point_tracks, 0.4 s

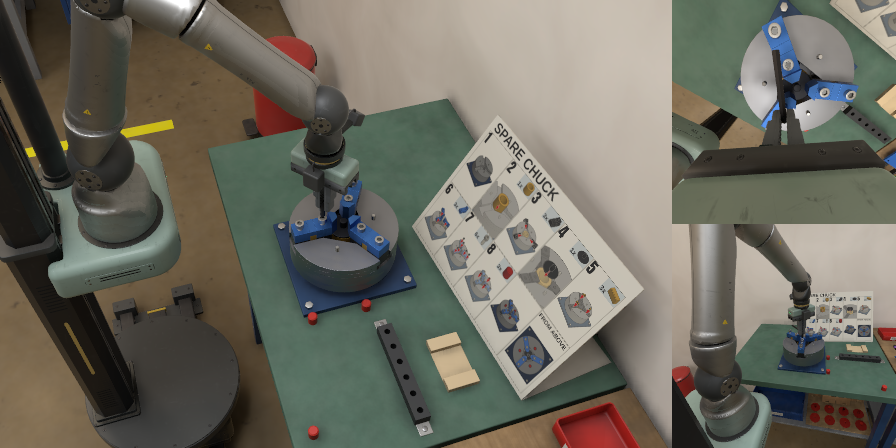R -20 -40 1269, -1 62 78, 85 42 -32, 8. Base. Camera 1140, 1 -63 -78
0: (323.6, 155.1, 1.175)
1: (317.5, 198.1, 1.274)
2: (330.3, 204.3, 1.265)
base: (0.000, 0.000, 0.000)

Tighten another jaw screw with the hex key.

0: (323.0, 156.4, 1.179)
1: (319.3, 200.0, 1.277)
2: (328.5, 204.6, 1.270)
